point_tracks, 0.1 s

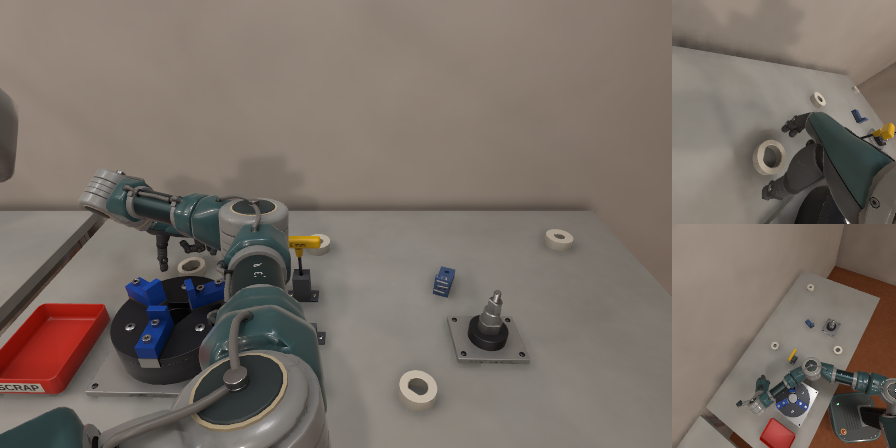R -318 70 893, 2 84 55, 81 -33 48, 88, tips 15 -5 125, 24 98 125, 6 98 125, -10 41 66, -22 39 60. Base. Camera 590, -2 -84 -55
0: (174.3, 207.8, 0.827)
1: (161.9, 265.1, 0.867)
2: (211.3, 246.5, 0.918)
3: (0.015, -0.005, 0.125)
4: (0.024, 0.098, 0.125)
5: (0.006, 0.098, 0.125)
6: (-0.010, 0.041, 0.066)
7: (-0.022, 0.039, 0.060)
base: (0.000, 0.000, 0.000)

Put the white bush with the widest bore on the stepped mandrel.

0: (178.2, 215.0, 0.841)
1: (170.5, 269.3, 0.886)
2: (210.1, 254.1, 0.928)
3: (0.015, 0.006, 0.125)
4: (0.024, 0.086, 0.125)
5: (0.006, 0.086, 0.125)
7: (-0.021, 0.039, 0.060)
